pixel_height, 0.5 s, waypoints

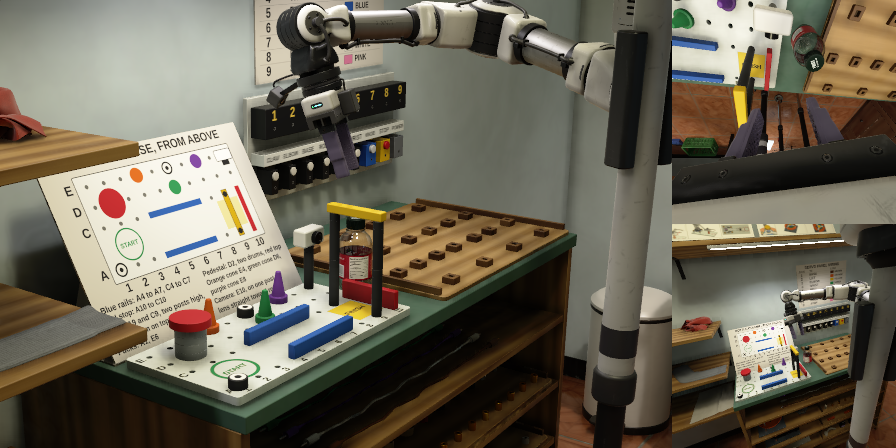R 19 343 1569, 30 95 -8, 24 1 97, 54. Base. Camera 568, 0 27 96, 100 -1 0

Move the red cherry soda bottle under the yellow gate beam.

R341174200498469475500
